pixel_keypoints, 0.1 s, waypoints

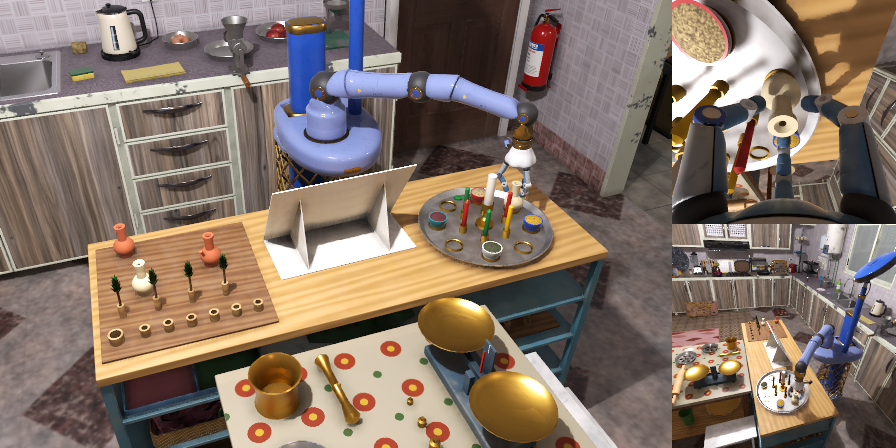R 572 -112 1997, 6 83 55, 96 10 -26, 46, tips 0 -32 147, 27 15 147, -27 15 147. Base. Camera 1176, 0 -81 -59

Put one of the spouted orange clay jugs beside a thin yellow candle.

R683390497670440496689443497t500500500i500500500m500500500 B500500500
